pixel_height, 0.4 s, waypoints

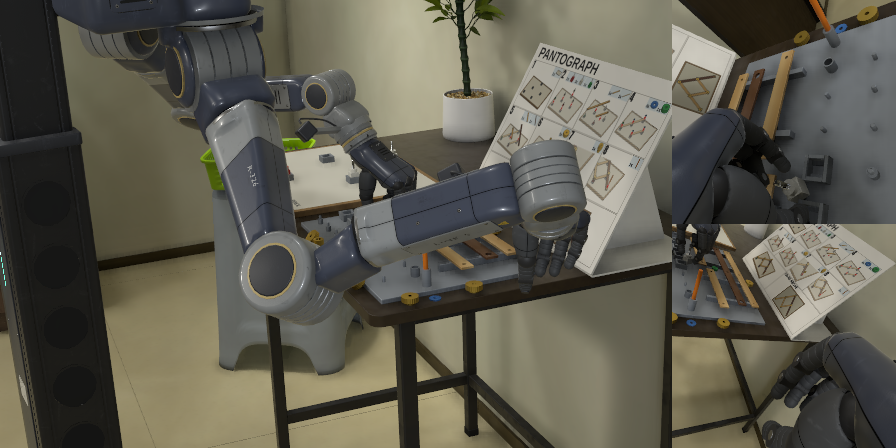R 198 500 1230, -8 95 30, 34 -26 90, 20, tips 15 30 124, 21 64 126, 4 64 125, -12 65 122, -28 67 109. L 47 593 1685, 0 100 0, -81 0 59, 18, tips 15 -23 124, 16 -70 125, 6 -43 74, -10 -40 66, -22 -39 59. Base. Camera 629, -2 33 94, 100 6 0

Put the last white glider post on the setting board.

R528272128t500499500i500500500m500501500r500500500l500500500 L387227035500500500494t500495500i499504500m500500500r500500500l500500500 B500500500
